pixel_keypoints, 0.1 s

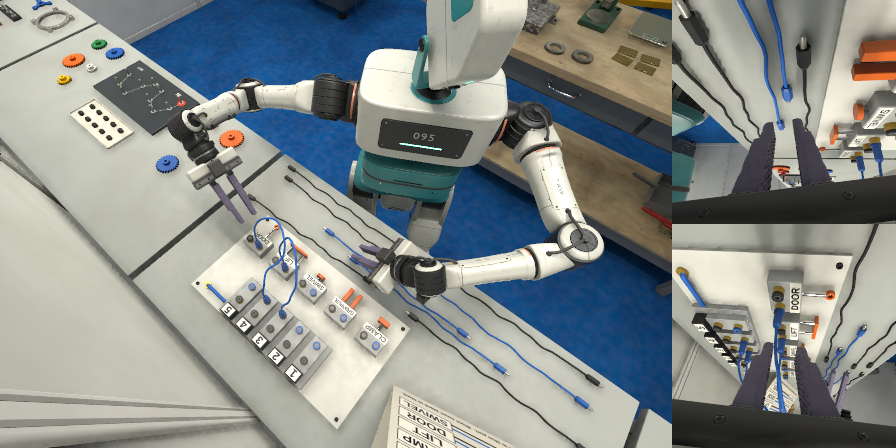R -239 -25 895, 47 81 35, 75 -58 33, 28. L 67 81 921, -49 -12 86, -64 72 -26, 23. Base. Camera 1767, 0 -49 -87

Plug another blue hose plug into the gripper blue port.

R383426500402492500417477500 L549565523517555519525537517 B500500500
